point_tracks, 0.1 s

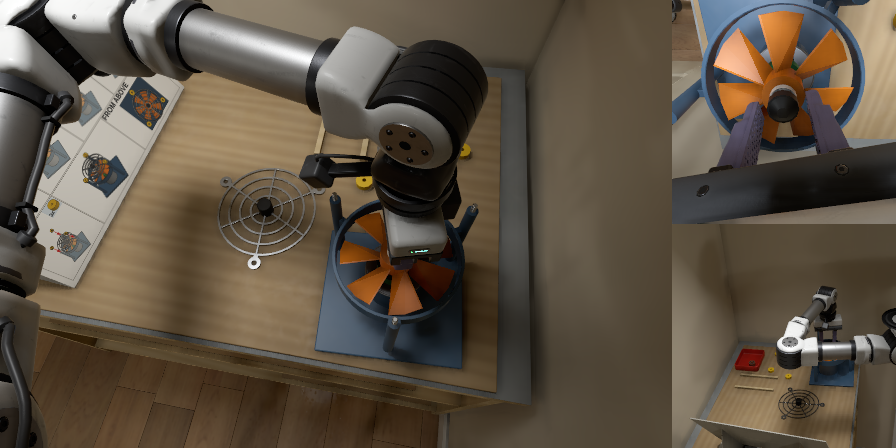R 74 20 478, 6 44 89, -8 -89 45, 40. Base. Camera 605, -6 -44 -90
0: (409.8, 186.3, 0.371)
1: (403.1, 264.9, 0.465)
2: (395.6, 217.6, 0.492)
base: (0.000, 0.000, 0.000)

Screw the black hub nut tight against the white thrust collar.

0: (408.9, 186.2, 0.371)
1: (403.1, 265.6, 0.465)
2: (395.7, 217.4, 0.492)
